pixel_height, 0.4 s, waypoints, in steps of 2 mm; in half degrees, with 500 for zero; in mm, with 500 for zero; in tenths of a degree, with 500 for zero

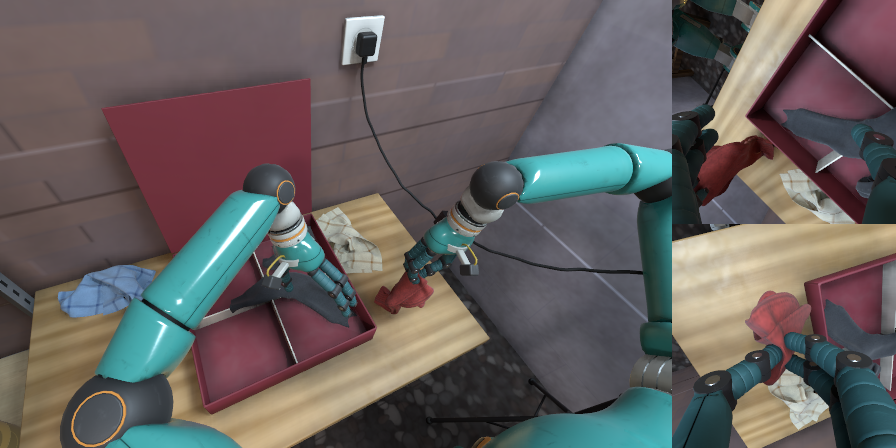R 209 538 350, -24 97 -5, -94 -24 -22, 0, tips 0 -10 147, 12 8 147, -12 7 148. L 9 540 294, 33 93 -19, -81 38 45, 120, tips 0 70 145, 12 -68 146, -12 -67 146. Base. Camera 1447, 6 75 65, 100 -8 0

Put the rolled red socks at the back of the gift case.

R438298403496500518499t500513494i500491496m500489495 L316294453500500500499t500500500i500500500m500500501
